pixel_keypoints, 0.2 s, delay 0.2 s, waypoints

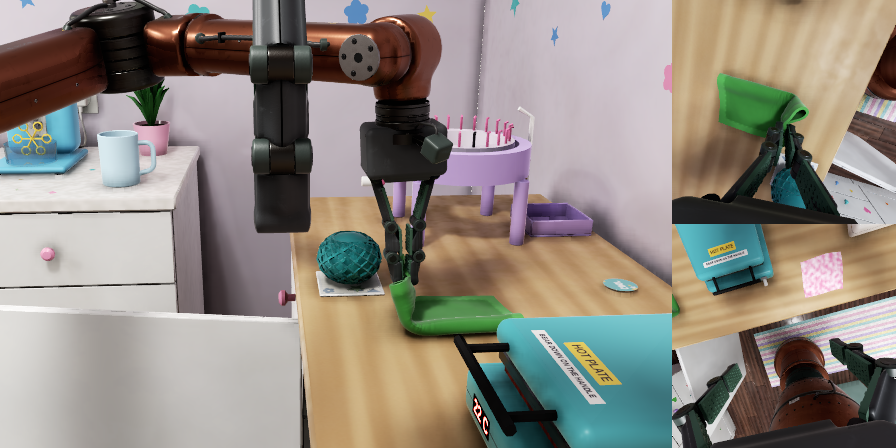R -32 -19 401, -1 95 30, 9 30 -95, 138. L 85 55 872, 4 95 30, -99 7 -10, 5. Camera 1145, 1 -95 -30

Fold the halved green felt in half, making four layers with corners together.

R442129501442404501448513502 L633417507615556506630556506
